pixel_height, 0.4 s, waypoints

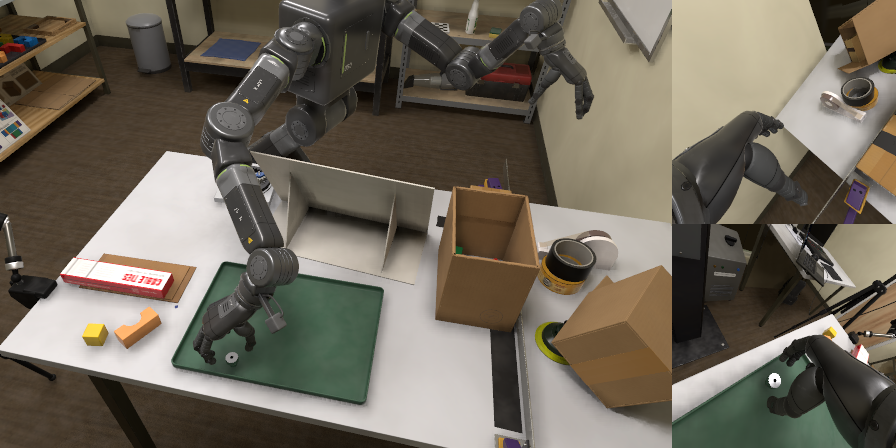R -193 819 521, 1 100 0, -95 0 -31, 57, tips 15 11 124, 23 83 125, 6 83 125, -10 40 66, -22 39 60. L 559 566 1064, 0 100 0, -83 0 55, 96, tips 15 12 123, 21 -106 124, 4 -106 125, -13 -107 122, -28 -104 102. Base. Camera 871, 1 67 74, 100 -2 0

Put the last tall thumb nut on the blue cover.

R230354037500500500477t500512500i500489500m500489500r500500500l501500499 L556106305500500500500 B500500500
